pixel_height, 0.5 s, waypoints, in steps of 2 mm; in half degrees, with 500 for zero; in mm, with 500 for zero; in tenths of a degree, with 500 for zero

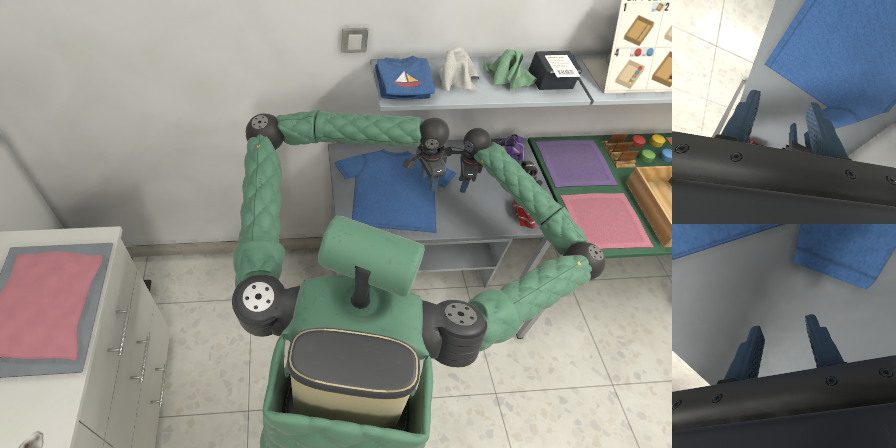R 505 1328 1218, 0 100 -1, 11 0 99, 47. L 330 1144 1059, 12 99 5, -30 -1 95, 52. Base. Camera 2120, 2 79 61, 100 -3 0

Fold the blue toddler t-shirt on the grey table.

R454177389500533500494 L430202431499526508491
